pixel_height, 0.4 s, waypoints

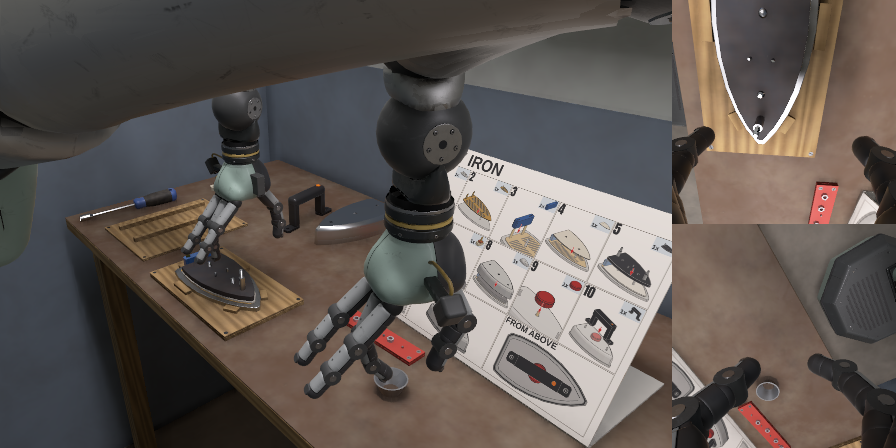R 71 362 445, 0 100 0, -97 0 -26, 36, tips 0 -28 145, 23 102 130, 0 26 146, -23 102 129. L -155 439 862, -1 100 0, 75 1 66, 108, tips 0 64 145, 23 -101 131, 0 -62 147, -23 -102 129. Base. Camera 550, 0 43 90, 100 1 0

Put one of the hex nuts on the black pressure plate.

R410361188500500500501t500499500i500501500m500500500r500501499 L299248113500500500474t500490500i500499499m500518500r500500500 B500500500
